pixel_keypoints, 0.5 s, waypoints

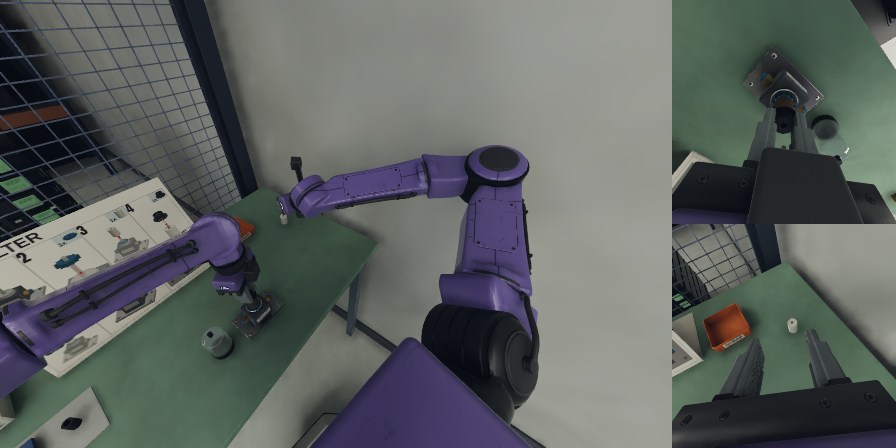R -139 -67 665, -44 -4 90, 84 -37 39, 48. L -215 169 547, 0 72 70, -5 69 -72, 20. Base. Camera 612, 0 -72 -69

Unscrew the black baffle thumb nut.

R464462501 L396558501417605520406598482 B501500500
